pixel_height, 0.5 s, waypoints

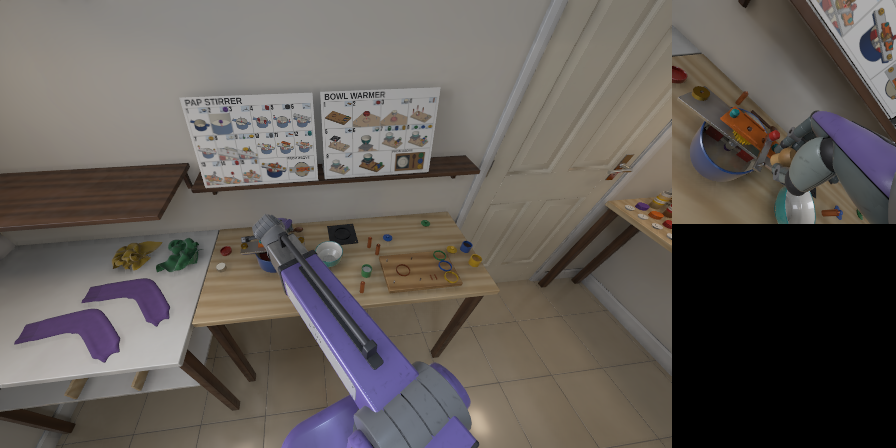R -202 707 660, 11 99 11, -10 -10 99, 10, tips 15 36 121, 23 63 122, 6 59 123, -8 29 64, -17 31 57. Base. Camera 892, 0 69 73, 100 0 0

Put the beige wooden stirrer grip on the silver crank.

R280241178499500500490t500508497i499496499m500494498r500500499l501500500 B500500500
